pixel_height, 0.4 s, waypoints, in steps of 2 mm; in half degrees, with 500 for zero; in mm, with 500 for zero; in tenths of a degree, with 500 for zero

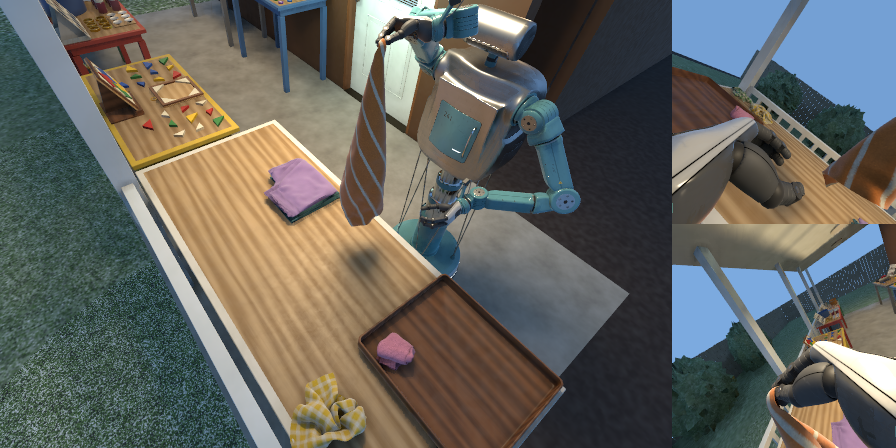R 135 395 939, -73 30 -61, -64 0 77, 0, tips 15 48 124, 22 53 126, 5 44 122. L 367 968 859, -96 20 19, 20 0 98, 36, tips 15 -21 124, 21 -72 125, 4 -73 125. Base. Camera 1970, 3 77 64, 100 -4 0

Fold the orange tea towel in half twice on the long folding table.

R381042788500500500500t503525487i497478489m499499499 L421214499500500500501t499501501i500500500m500499500 B500500500
